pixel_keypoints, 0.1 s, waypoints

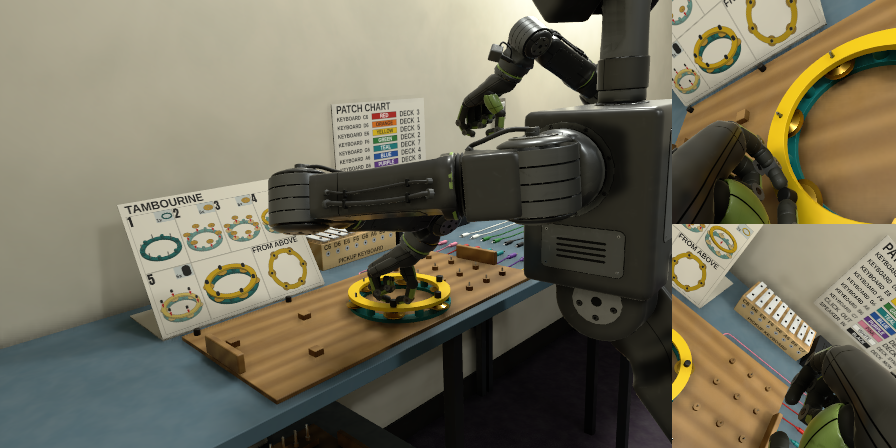R 316 -186 1143, 8 97 23, -69 -11 71, 14, tips 17 26 106, 17 68 108, 7 44 74, -10 40 66, -21 39 60. L 112 161 1041, 6 97 22, 87 6 -49, 4, tips 18 -33 107, 18 -58 109, 7 -45 63, -10 -43 56, -22 -41 51. Base. Camera 439, -7 -97 -22

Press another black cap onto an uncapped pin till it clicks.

R642287501651371499634372503t500499500i500501500m500500500r500500500l500500499 L553531500563620496545616503t500509500i499489499m500501506r500501504l501502504 B500500500
